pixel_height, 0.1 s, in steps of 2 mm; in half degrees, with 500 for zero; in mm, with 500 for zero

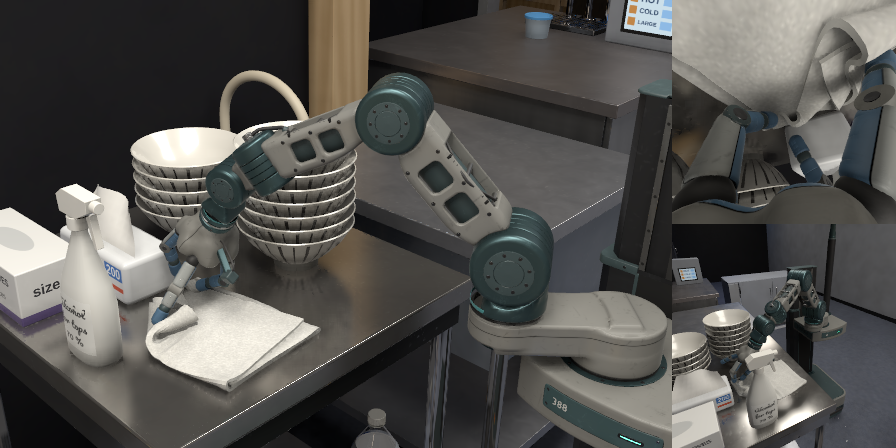R -250 718 1294, -38 85 36, -86 -47 19, 28, tips 0 -24 157, 121 0 140, 0 23 157, -117 0 143. Camera 1583, 0 43 90, 100 -1 0

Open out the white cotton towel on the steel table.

R189276432501500499504t500498500i509500491m500503500r495500496
